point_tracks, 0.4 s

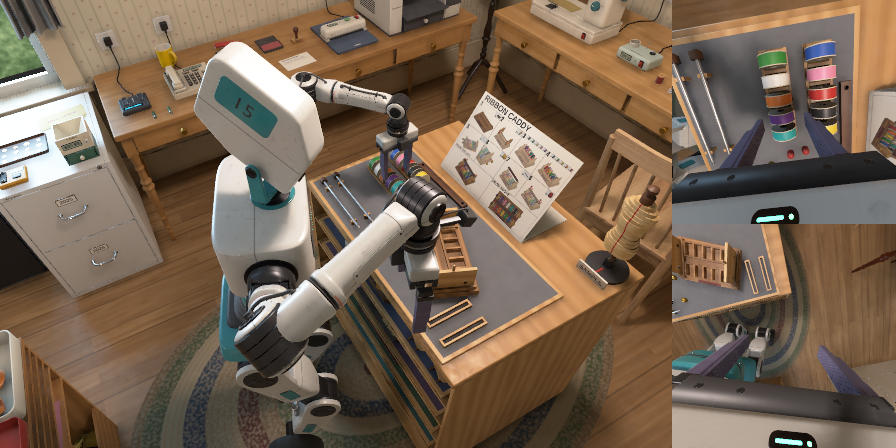R 144 136 932, 6 66 75, 11 74 -66, 128. L 200 -178 1640, 5 66 75, 88 -38 27, 74. Base. Camera 1212, -6 -66 -75
0: (414.3, 256.0, 0.842)
1: (402.6, 263.4, 0.981)
2: (418.8, 328.5, 0.883)
10: (395.8, 142.1, 1.550)
11: (406.3, 165.2, 1.653)
12: (382.5, 175.1, 1.627)
base: (0.000, 0.000, 0.000)

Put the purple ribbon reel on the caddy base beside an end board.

0: (414.2, 255.9, 0.843)
1: (402.6, 263.4, 0.981)
2: (418.8, 328.4, 0.883)
10: (394.7, 149.3, 1.570)
11: (405.1, 171.5, 1.673)
12: (381.6, 181.5, 1.647)
